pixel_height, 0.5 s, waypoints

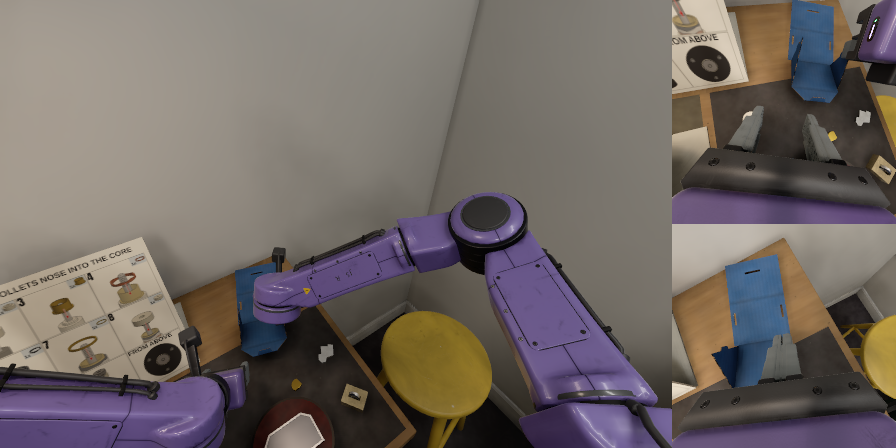R -129 591 425, -16 83 54, 96 0 28, 1. L -200 567 251, -13 79 60, 98 0 21, 56. Base. Camera 671, 0 64 77, 100 0 0

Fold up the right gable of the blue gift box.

R279302079500500501522 L225374104 B500500500
